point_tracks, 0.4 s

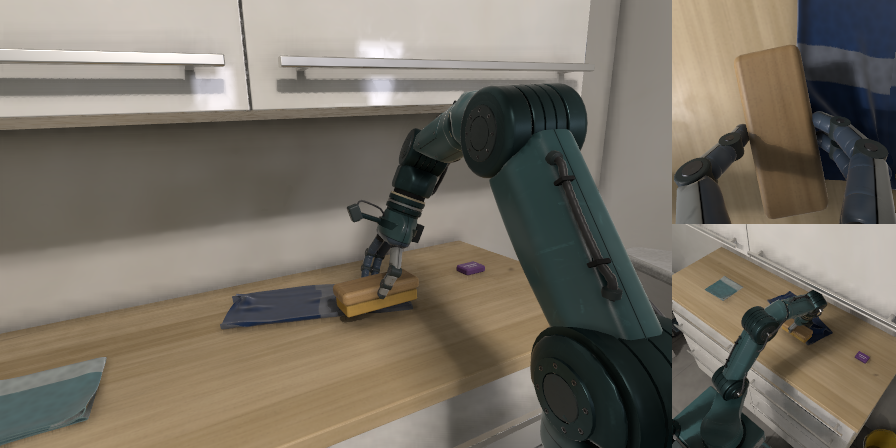R 68 99 637, -33 93 15, -21 -22 95, 51, tips 0 -35 122, 10 29 123, -10 32 123. Camera 317, -5 -97 -24
0: (400.1, 214.9, 0.619)
1: (382.0, 289.6, 0.603)
2: (368.7, 274.0, 0.671)
3: (0.000, -0.035, 0.122)
4: (0.010, 0.029, 0.123)
5: (-0.010, 0.032, 0.123)

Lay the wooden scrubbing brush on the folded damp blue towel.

0: (350.2, 213.4, 0.652)
1: (326.8, 280.9, 0.649)
2: (325.3, 269.3, 0.703)
3: (0.000, -0.012, 0.117)
4: (0.010, 0.012, 0.119)
5: (-0.010, 0.014, 0.119)
